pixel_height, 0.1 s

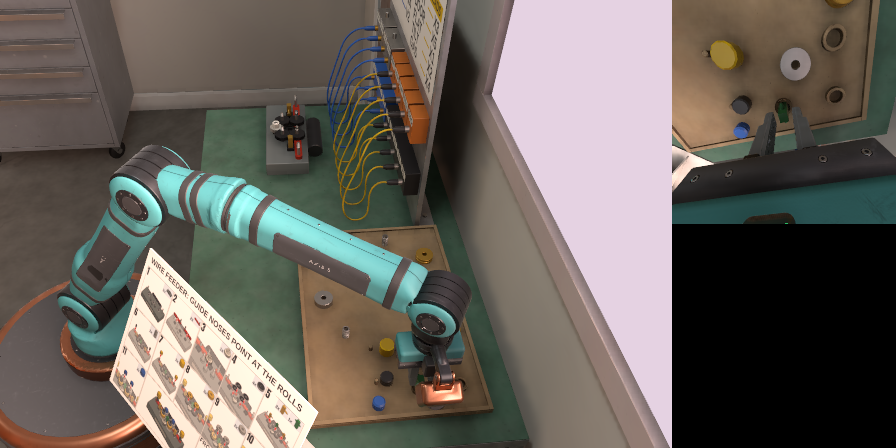R 176 963 560, 0 100 0, 99 0 10, 24. Base. Camera 1018, 1 71 70, 100 -2 0

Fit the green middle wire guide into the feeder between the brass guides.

R420378047 B500500500
